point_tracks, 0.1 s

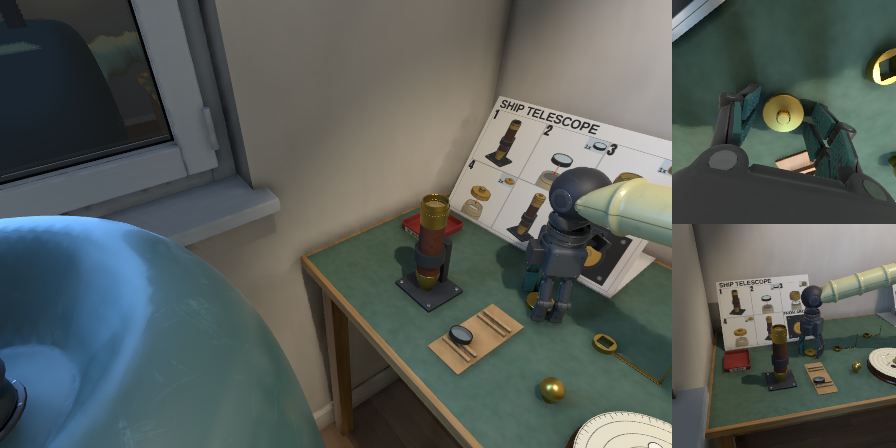R 392 143 741, 4 82 58, -18 57 -80, 68. Base. Camera 1362, -5 -81 -58
0: (559.1, 248.9, 0.672)
1: (535.5, 282.0, 0.776)
2: (547.0, 315.5, 0.705)
base: (0.000, 0.000, 0.000)

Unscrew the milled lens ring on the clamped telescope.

0: (560.4, 245.1, 0.668)
1: (536.5, 278.8, 0.772)
2: (548.1, 312.3, 0.702)
